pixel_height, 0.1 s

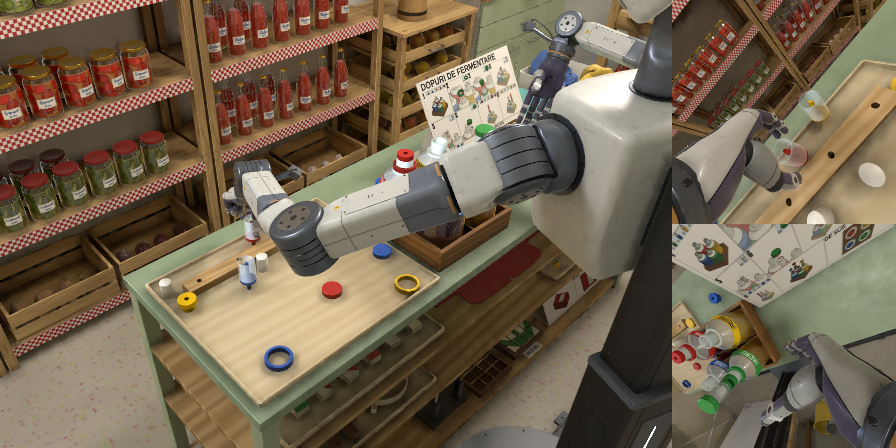R 489 693 1407, -48 33 -81, -1 92 39, 96, tips 15 -12 123, 21 106 124, 4 106 125, -13 107 122, -28 104 102. L -202 884 1166, 0 100 0, 42 0 -91, 65, tips 15 -7 124, 24 -86 125, 6 -87 125, -10 -41 66, -21 -39 60. Base. Camera 963, 0 61 80, 100 0 0

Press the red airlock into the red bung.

R527105269 L250225069500500500500t500500500r500500500l500500499 B500500500
